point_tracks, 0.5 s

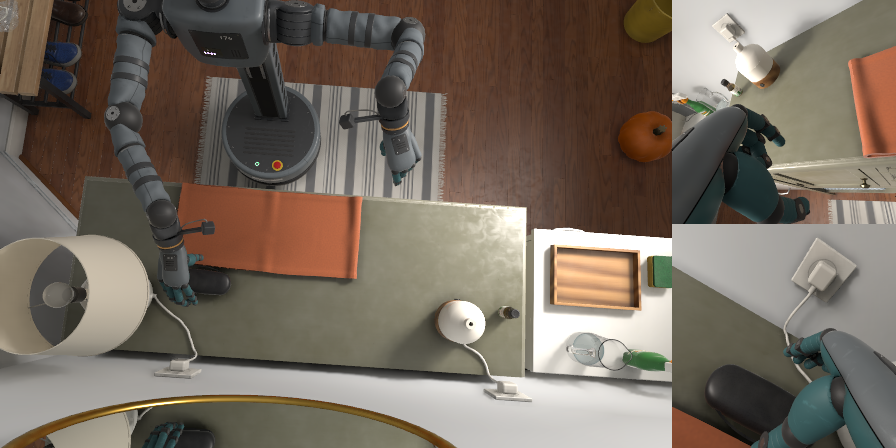R -352 140 1174, 12 32 94, -9 95 -31, 96, tips 15 -10 124, 21 103 125, 4 103 125, -13 104 122, -28 102 104. L 130 -137 1120, -1 14 99, -36 -93 13, 41, tips 15 -8 124, 15 -85 125, 6 -44 74, -10 -40 66, -21 -39 60. Camera 1259, 2 -14 -99
0: (173.3, 267.7, 1.061)
1: (198.8, 256.1, 1.192)
2: (190.6, 301.6, 1.156)
3: (0.015, -0.010, 0.124)
4: (0.021, 0.103, 0.125)
5: (0.004, 0.103, 0.125)
6: (-0.013, 0.104, 0.122)
7: (-0.028, 0.102, 0.104)
10: (396.5, 151.1, 1.001)
11: (384.6, 154.3, 1.124)
12: (394.1, 177.5, 1.116)
13: (0.015, -0.008, 0.124)
14: (0.015, -0.085, 0.125)
15: (0.006, -0.044, 0.074)
16: (-0.010, -0.040, 0.066)
17: (-0.021, -0.039, 0.060)

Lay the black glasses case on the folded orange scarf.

0: (178.0, 272.5, 1.100)
1: (202.3, 258.2, 1.229)
2: (195.6, 301.2, 1.202)
3: (0.015, -0.008, 0.124)
4: (0.021, 0.101, 0.125)
5: (0.004, 0.102, 0.125)
6: (-0.013, 0.102, 0.122)
10: (396.5, 151.3, 1.001)
11: (384.6, 154.4, 1.124)
12: (394.1, 177.7, 1.116)
14: (0.015, -0.086, 0.125)
17: (-0.022, -0.039, 0.059)
